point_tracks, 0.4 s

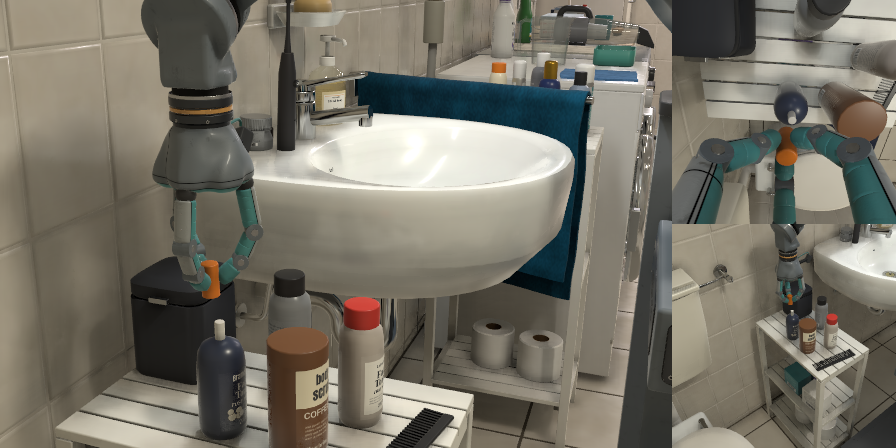R -127 47 806, -1 95 30, 67 23 -70, 12, tips 0 -11 146, 13 7 146, -13 8 147. Camera 1125, 1 -95 -30
0: (202.1, 151.8, 0.770)
1: (198.4, 265.6, 0.817)
2: (216.3, 274.0, 0.795)
3: (0.000, -0.011, 0.146)
4: (0.013, 0.007, 0.146)
5: (-0.013, 0.008, 0.147)

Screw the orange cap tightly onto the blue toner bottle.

0: (211.1, 161.1, 0.770)
1: (209.0, 276.4, 0.812)
2: (223.4, 280.8, 0.800)
3: (0.000, -0.002, 0.141)
4: (0.001, 0.001, 0.139)
5: (0.002, -0.001, 0.138)
